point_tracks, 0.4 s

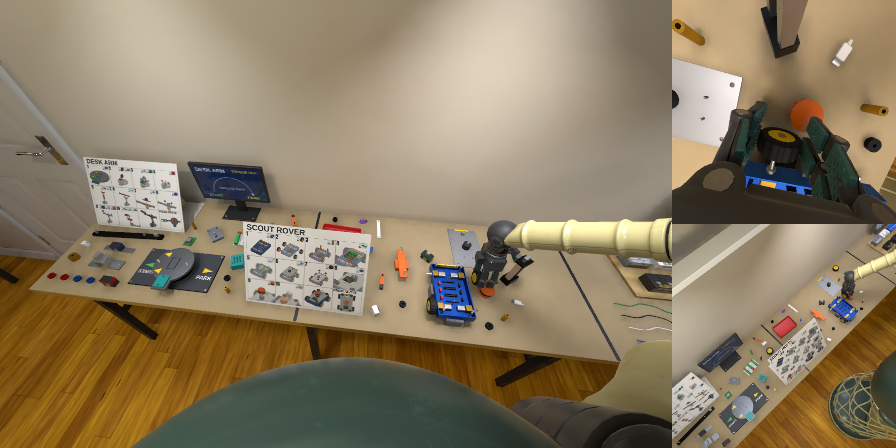R 536 190 966, 14 69 71, -15 73 -67, 54. Base. Camera 1674, 0 -67 -74
0: (492.0, 255.6, 0.881)
1: (480.5, 266.9, 0.991)
2: (485.1, 284.5, 0.941)
base: (0.000, 0.000, 0.000)

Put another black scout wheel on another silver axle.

0: (488.6, 256.0, 0.885)
1: (477.5, 268.0, 0.992)
2: (481.7, 283.4, 0.949)
